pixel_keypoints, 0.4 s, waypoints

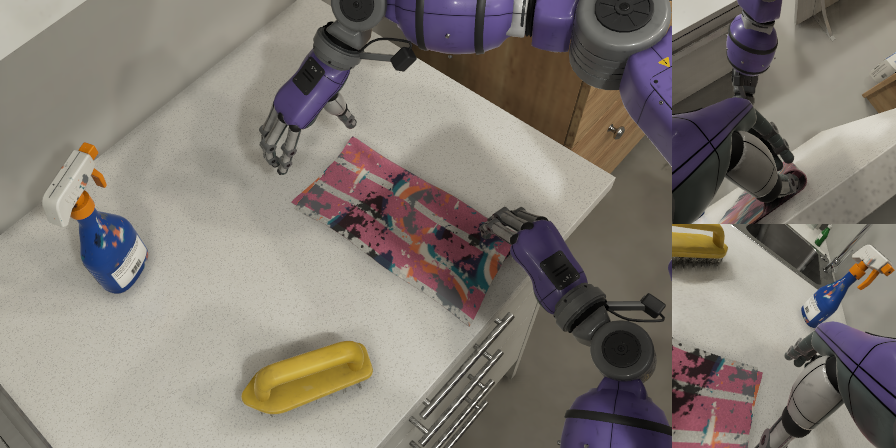R -29 -112 1008, 7 47 88, -82 53 -22, 96, tips 15 -12 123, 21 106 124, 4 106 125, -13 107 122. L 230 12 973, -35 -21 91, 41 84 35, 13, tips 15 -33 124, 21 -61 125, 4 -61 125, -12 -61 122. Camera 883, -9 -51 -85

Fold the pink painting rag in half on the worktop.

R468310487509359490446426487t500508501i500492501m500491500r500491500 L734552493681539496670496492t500508500i500491500m500491500r500492500
